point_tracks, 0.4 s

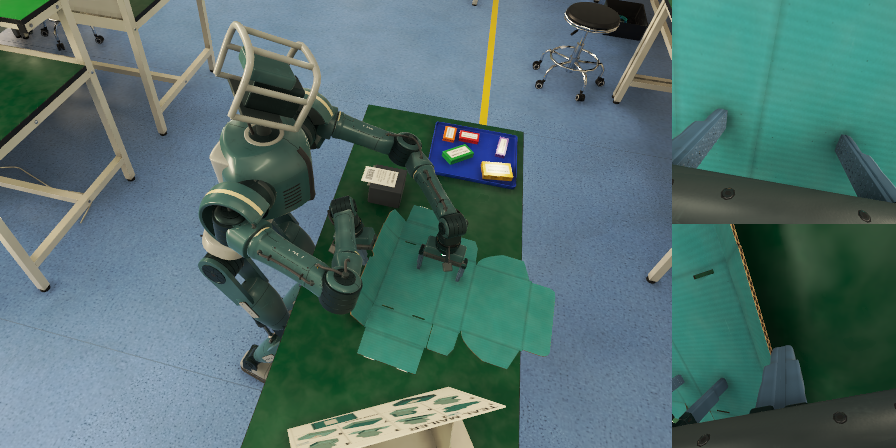R 83 108 1444, 31 72 63, -88 -4 47, 0. L 311 142 1477, -3 66 75, -93 -30 22, 109. Base. Camera 1215, 3 -65 -76
0: (351.5, 230.8, 1.369)
1: (366.1, 259.6, 1.439)
2: (360.0, 259.1, 1.449)
10: (445.5, 245.1, 1.386)
11: (417.1, 263.0, 1.491)
12: (458.7, 276.5, 1.462)
base: (0.000, 0.000, 0.000)

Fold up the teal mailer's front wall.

0: (372.9, 235.2, 1.346)
1: (386.9, 264.1, 1.417)
2: (380.5, 263.6, 1.426)
10: (443.6, 247.5, 1.397)
11: (415.4, 264.9, 1.502)
12: (456.8, 278.7, 1.473)
base: (0.000, 0.000, 0.001)
